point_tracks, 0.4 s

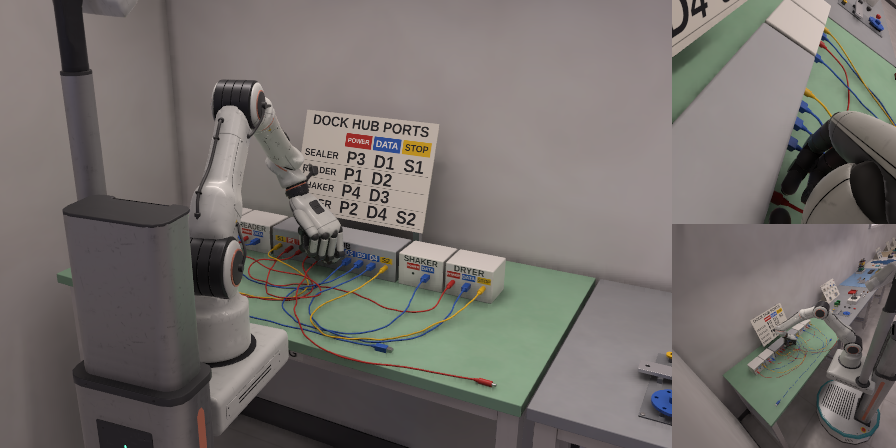R -49 101 2026, -12 88 45, 79 36 -49, 6, tips 25 46 155, 25 86 156, 9 61 104, -14 57 92, -30 55 84. Base. Camera 831, -1 -94 -35
0: (322.3, 221.1, 1.971)
1: (313.5, 258.1, 2.032)
2: (321.0, 261.9, 2.019)
3: (0.025, 0.046, 0.155)
4: (0.025, 0.086, 0.156)
5: (0.009, 0.061, 0.104)
6: (-0.014, 0.057, 0.092)
7: (-0.030, 0.055, 0.084)
base: (0.000, 0.000, 0.000)

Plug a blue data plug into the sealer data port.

0: (308.5, 213.0, 1.927)
1: (300.1, 251.4, 1.987)
2: (307.7, 255.0, 1.974)
3: (0.025, 0.047, 0.155)
5: (0.009, 0.062, 0.105)
6: (-0.014, 0.058, 0.093)
7: (-0.030, 0.056, 0.084)
